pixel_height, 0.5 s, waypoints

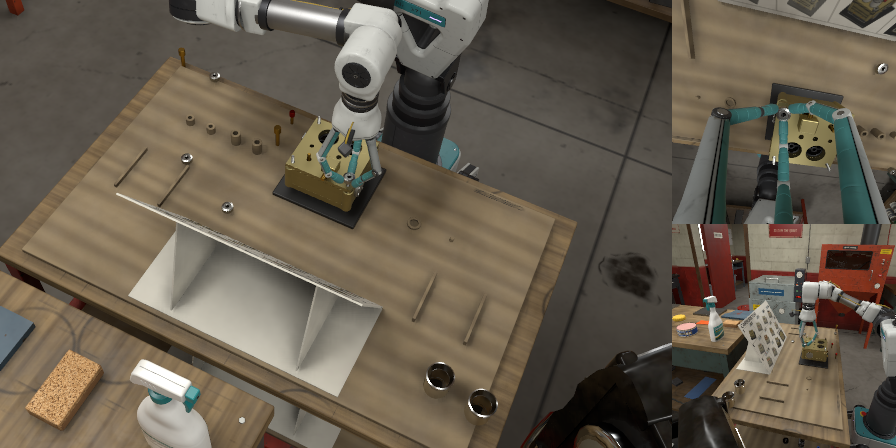R 97 1116 862, -1 100 0, -70 0 71, 17, tips 0 -16 199, 13 7 198, -13 6 199. Base. Camera 1250, 5 83 56, 100 -7 0

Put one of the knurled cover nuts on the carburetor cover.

R347178128500500500485t500511496i485492494m514492495
